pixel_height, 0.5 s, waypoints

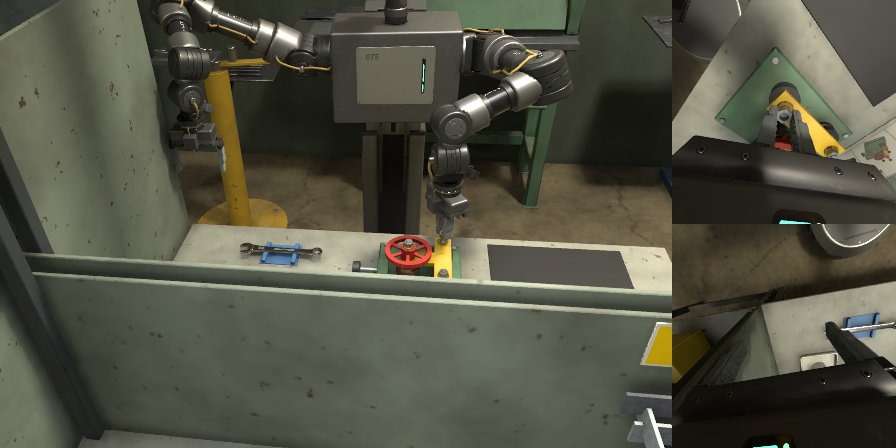R -398 815 1362, 0 100 0, 100 0 -7, 110. L 227 892 1142, 0 100 0, 41 0 -91, 18. Camera 1019, -2 60 80, 100 4 0

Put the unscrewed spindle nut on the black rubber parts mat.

R200166204 L445225145500507500482
